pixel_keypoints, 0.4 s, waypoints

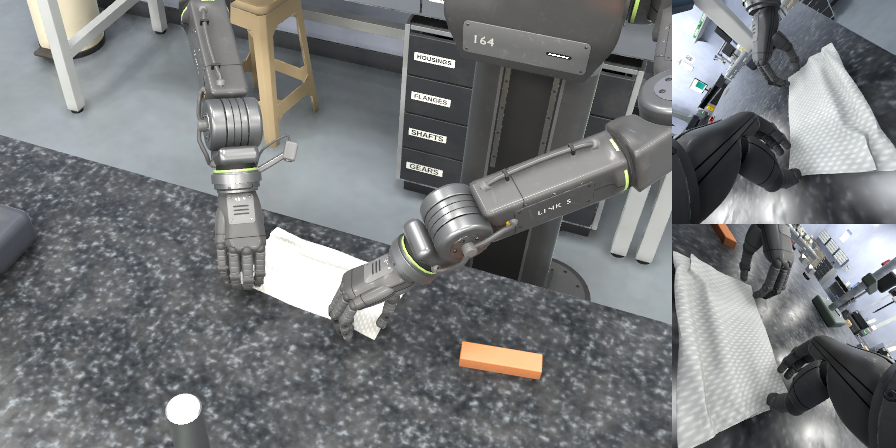R -115 62 1114, -5 73 68, 18 68 -71, 28, tips 12 19 105, 17 60 105, 3 60 105, -11 60 102, -23 61 92. L 38 124 1048, -2 78 63, 100 3 -1, 28, tips 13 -19 104, 18 -59 105, 3 -59 105, -11 -60 102, -23 -61 92. Camera 836, 0 -72 -70

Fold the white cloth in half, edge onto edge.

R414475505t500500500i500500500m500500500r500500500l500500500 L532543504544647504512646504t500500500l499500501
